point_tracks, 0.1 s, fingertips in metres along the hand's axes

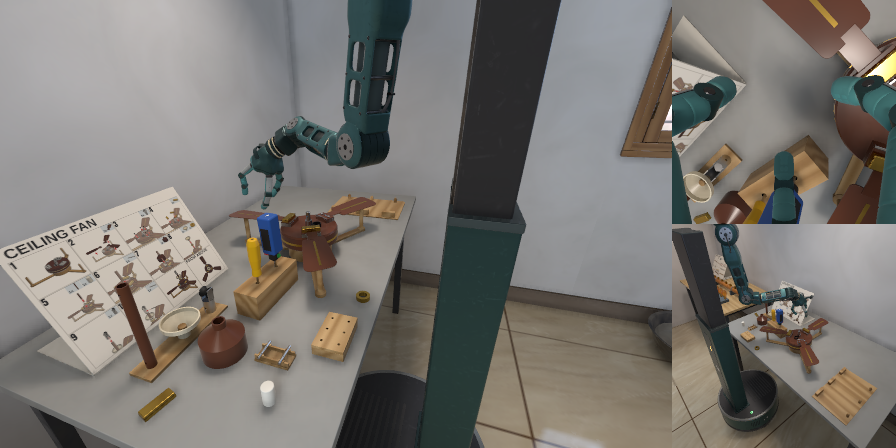R -231 -86 949, -29 80 52, 95 32 4, 81, tips 0 -49 152, 42 24 152, -42 24 152. Base. Camera 1249, -3 -91 -41
0: (267.1, 159.8, 0.887)
1: (244.4, 189.8, 0.947)
2: (275.8, 200.3, 0.952)
3 thumb: (0.000, -0.049, 0.152)
4 index: (0.042, 0.024, 0.152)
5 middle: (-0.042, 0.024, 0.152)
base: (0.000, 0.000, 0.000)

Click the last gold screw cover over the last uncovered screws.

0: (252.3, 159.8, 0.841)
1: (228.4, 192.7, 0.894)
2: (263.5, 201.3, 0.912)
4 index: (0.043, 0.025, 0.152)
5 middle: (-0.042, 0.025, 0.152)
